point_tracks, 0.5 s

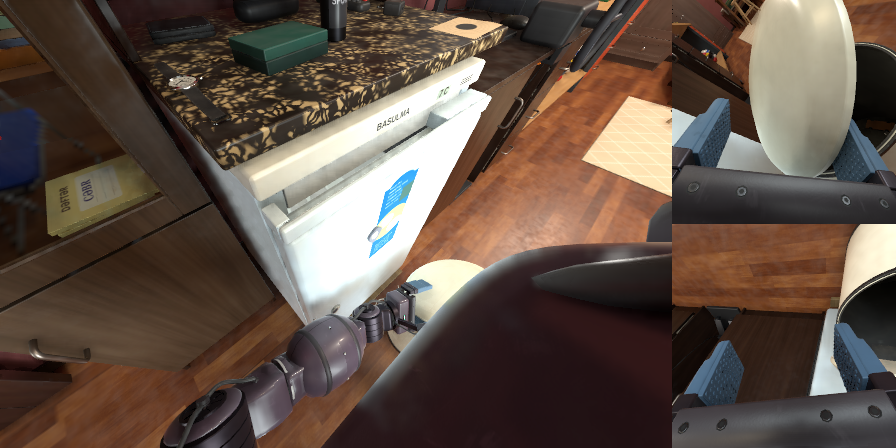R 551 147 559, 11 21 97, -73 68 -7, 87. L 235 211 607, 91 -15 38, 5 96 26, 94. Camera 1063, 0 -60 -80
0: (607.8, 284.5, 0.442)
1: (570.0, 267.0, 0.563)
2: (541.9, 297.1, 0.555)
10: (385.2, 314.9, 0.561)
11: (420.7, 319.0, 0.621)
12: (422.7, 282.2, 0.592)

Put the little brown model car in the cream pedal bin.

0: (607.8, 284.4, 0.443)
1: (570.1, 266.8, 0.563)
2: (541.9, 297.0, 0.555)
10: (387.9, 314.7, 0.568)
11: (419.4, 323.3, 0.633)
12: (433.2, 292.9, 0.584)
